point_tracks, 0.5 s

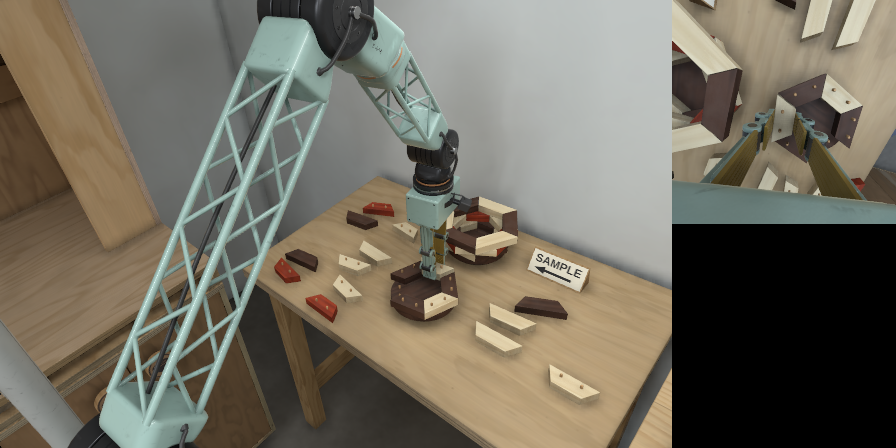R 249 103 1242, 13 80 59, -58 54 -61, 37. Base. Camera 927, -13 -79 -60
0: (432.7, 226.2, 1.171)
1: (438.1, 257.0, 1.260)
2: (428.0, 270.3, 1.225)
base: (0.000, 0.000, 0.000)

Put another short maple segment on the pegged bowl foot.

0: (432.6, 230.6, 1.179)
1: (437.3, 262.0, 1.265)
2: (428.8, 273.2, 1.235)
